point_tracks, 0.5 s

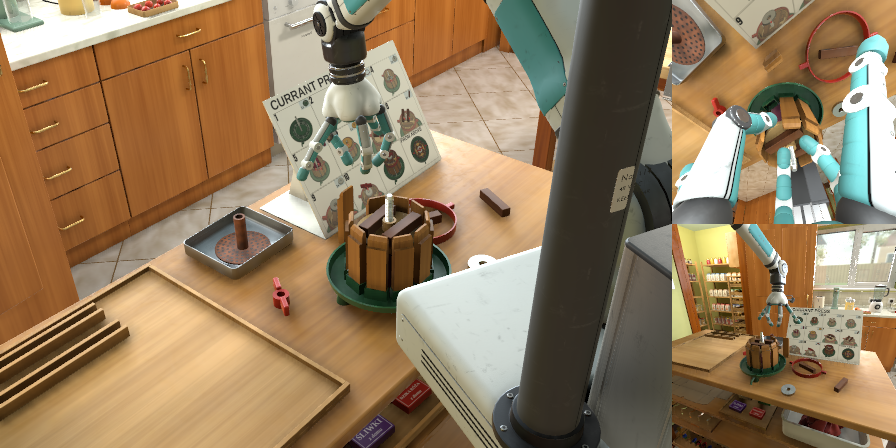R 43 -113 1284, 15 87 47, 77 20 -61, 40, tips 0 -27 147, 108 -36 133, 17 23 147, -16 22 147, -113 -36 129. Base. Camera 847, -3 -83 -56
0: (349.9, 94.8, 1.228)
1: (346.0, 156.8, 1.302)
2: (372.5, 161.7, 1.266)
3: (0.000, -0.027, 0.147)
4: (0.108, -0.036, 0.133)
5: (0.017, 0.023, 0.147)
6: (-0.016, 0.022, 0.147)
7: (-0.113, -0.036, 0.129)
base: (0.000, 0.000, 0.000)

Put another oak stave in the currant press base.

0: (343.0, 111.6, 1.298)
1: (334.3, 165.8, 1.378)
2: (355.2, 173.6, 1.351)
3: (0.000, -0.023, 0.147)
4: (0.113, -0.037, 0.129)
5: (0.014, 0.019, 0.147)
6: (-0.014, 0.018, 0.147)
7: (-0.113, -0.037, 0.130)
